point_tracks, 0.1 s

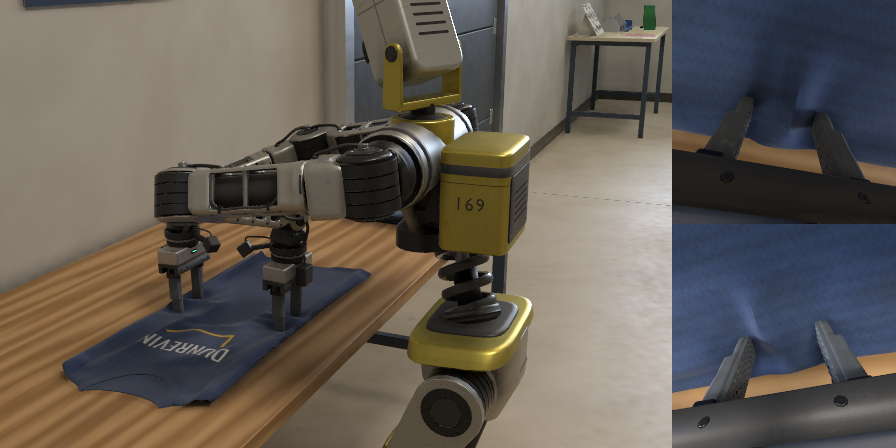R -297 154 1726, 3 96 28, -43 26 -87, 58. L -92 179 1634, -2 95 31, 43 -27 86, 57. Base. Camera 1457, -1 -96 -29
0: (182.1, 242.5, 1.693)
1: (198.1, 293.0, 1.760)
2: (175.7, 306.3, 1.692)
10: (287.1, 257.9, 1.597)
11: (296.0, 310.0, 1.667)
12: (276.8, 324.6, 1.601)
base: (0.000, 0.000, 0.000)

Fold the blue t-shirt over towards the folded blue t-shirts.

0: (182.5, 245.3, 1.696)
1: (198.0, 296.2, 1.759)
2: (177.6, 308.4, 1.698)
10: (287.1, 258.9, 1.598)
11: (295.5, 311.4, 1.666)
12: (277.4, 325.2, 1.603)
